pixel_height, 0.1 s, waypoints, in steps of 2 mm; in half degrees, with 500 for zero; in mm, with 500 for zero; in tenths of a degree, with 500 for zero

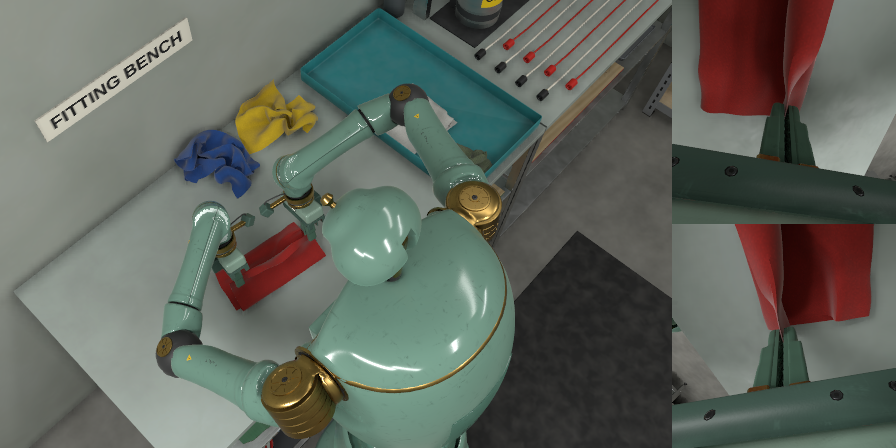R -54 1505 826, 16 96 -23, -59 27 76, 3. L -219 1503 702, 18 96 -21, 58 -28 -77, 3. Base. Camera 2330, 1 87 49, 100 -1 0

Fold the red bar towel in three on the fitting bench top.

R302230398497501498502 L230276398500499500502 B500500500
